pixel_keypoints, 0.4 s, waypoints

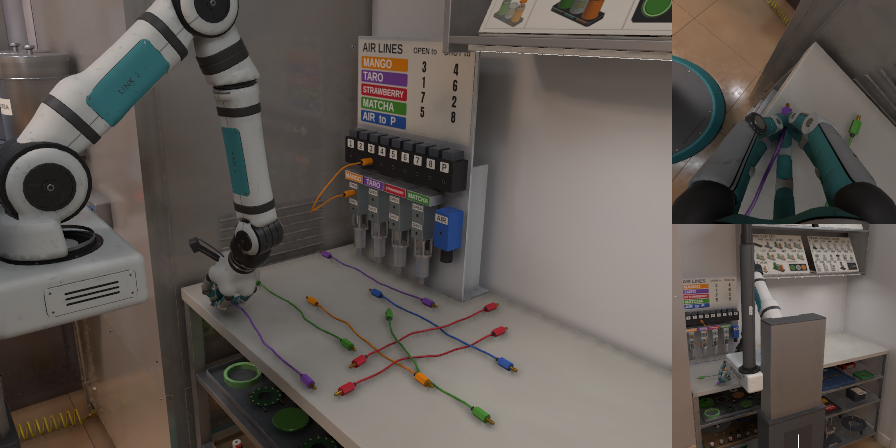R -247 158 1291, -42 56 71, 88 5 48, 7, tips 0 -9 147, 11 -3 148, 7 10 149, -6 10 149, -9 -4 148. Base. Camera 594, 0 -95 -32

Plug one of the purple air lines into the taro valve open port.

R413534480399586485408585480t500501499i493501496m496496497r505491495l509504495 B500500500
